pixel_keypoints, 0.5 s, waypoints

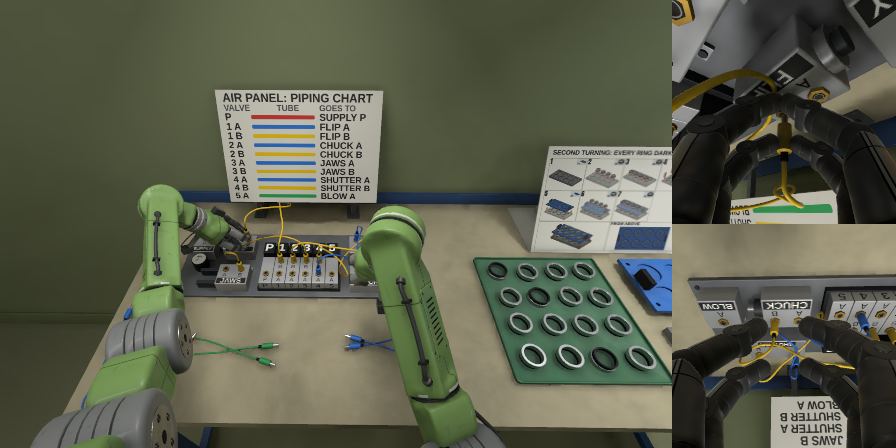R 80 104 691, 0 33 95, -100 0 0, 22, tips 19 -19 147, 18 19 146, -18 20 147, -18 -19 146. L -263 37 899, 40 30 87, -65 -57 50, 0, tips 18 3 147, 18 -8 148, -18 -11 147, -18 12 147. Base. Head 0 46. Camera 746, 0 -70 -72

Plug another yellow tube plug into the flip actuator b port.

R544554500547572500525572500t500501500i500500500m500500500r500500500 L374495499402516499406522499t500493497i500511496m500508496r500492497 B500500500
